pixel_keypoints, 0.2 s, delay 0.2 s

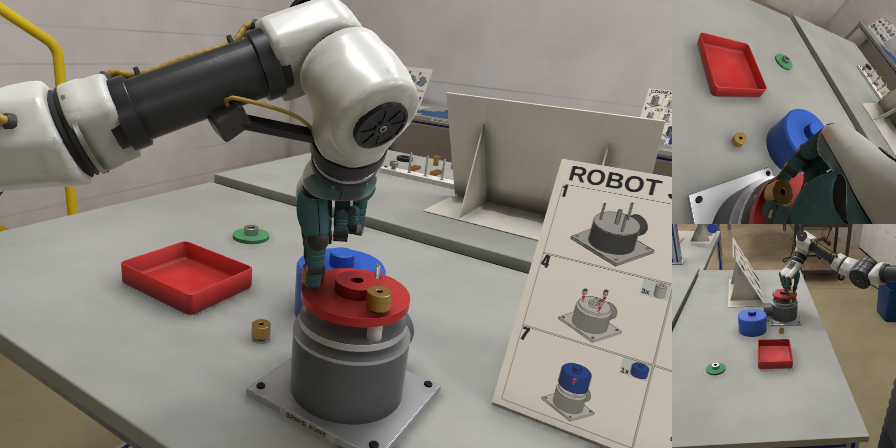R -24 48 571, -7 94 34, -13 -34 93, 9, tips 17 30 124, 15 63 125, 7 45 63, -10 43 56, -22 42 51. Base. Camera 387, 8 -94 -33

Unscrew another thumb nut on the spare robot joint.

R485402501478574504475560497t500499500i500501500m500500499r500500500l501499501 B500500500
